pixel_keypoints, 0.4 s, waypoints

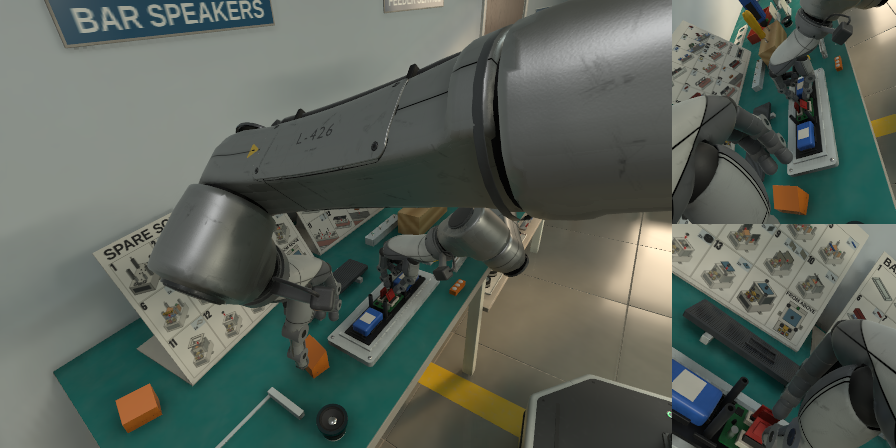R 119 128 749, -8 78 62, -77 -44 46, 1, tips 16 38 134, 17 62 135, 7 47 80, -11 43 72. L -26 143 463, 11 86 49, -30 50 -81, 66, tips 12 -10 134, 26 -92 135, 7 -92 135, -11 -44 71. Base. Camera 565, -11 -87 -49

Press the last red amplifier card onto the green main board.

R566528504560597501550586505t500499500i499501500m500500500r500500500 L465548500466703496491625504t500500500i500500500m500500500r500500500 B500500500
